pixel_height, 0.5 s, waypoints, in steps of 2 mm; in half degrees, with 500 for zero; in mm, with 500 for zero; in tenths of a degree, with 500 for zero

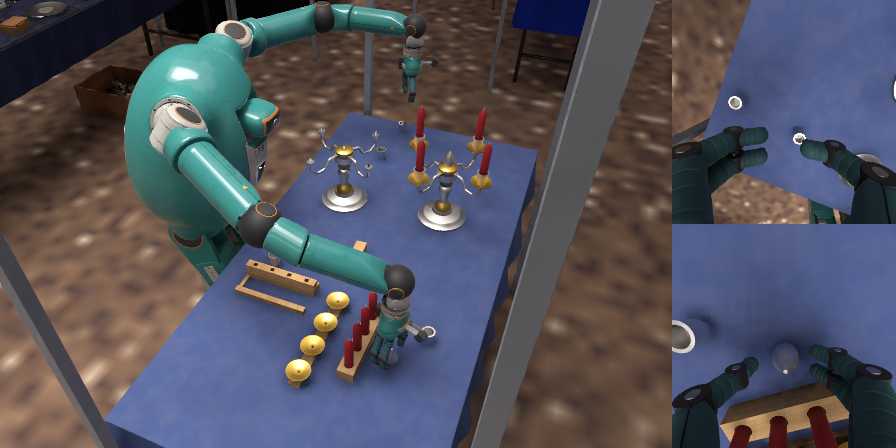R 112 1086 792, 0 100 0, -63 0 -78, 55, tips 0 -37 145, 12 36 147, -12 35 146. L 226 916 1669, 0 100 0, 1 0 -100, 30, tips 0 24 129, 12 -23 130, -12 -23 130. Base. Camera 1883, -1 66 75, 100 2 0

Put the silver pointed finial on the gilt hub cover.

R390354391500500500499t500502500i500498500m500498500 L408096483500500500499t500500500i500500500m500500500 B500500500
